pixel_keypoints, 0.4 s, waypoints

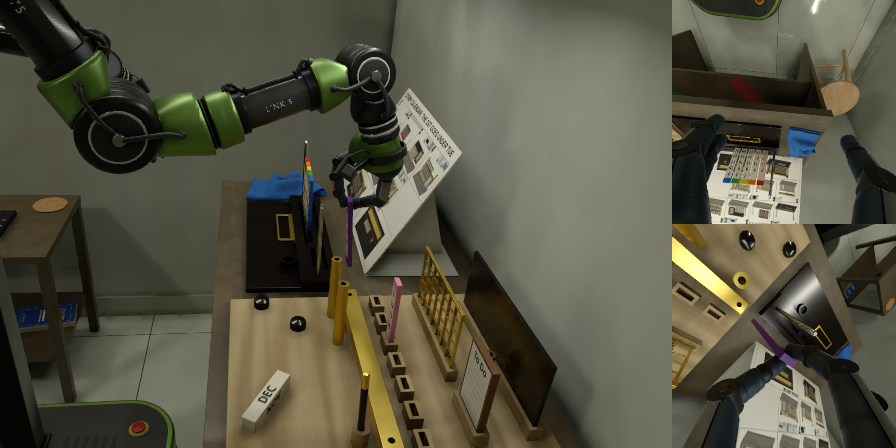R 30 -41 968, -30 61 74, -79 -59 16, 13, tips 0 -6 143, 12 10 147, -12 38 147. L -383 -180 1238, 41 77 50, -15 -48 86, 126, tips 0 72 146, 12 -71 147, -12 -71 147. Base. Camera 1423, 7 -87 -48

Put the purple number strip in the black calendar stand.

R506352627491425618483416616t500511495i500486494m500500500 L292303500328359498320393502t500500500i500501500m500500501 B500500500
